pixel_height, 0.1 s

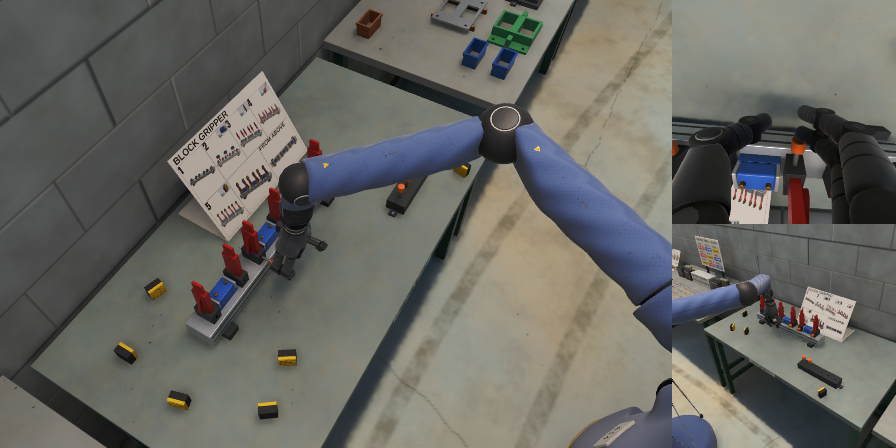R -111 1277 777, -10 99 6, -47 0 -88, 32, tips 0 -28 177, 15 27 178, -15 26 178. Base. Camera 1379, 0 82 57, 100 0 0

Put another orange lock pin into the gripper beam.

R288258103500500500501t500500500i500500500m500500500 B500500500
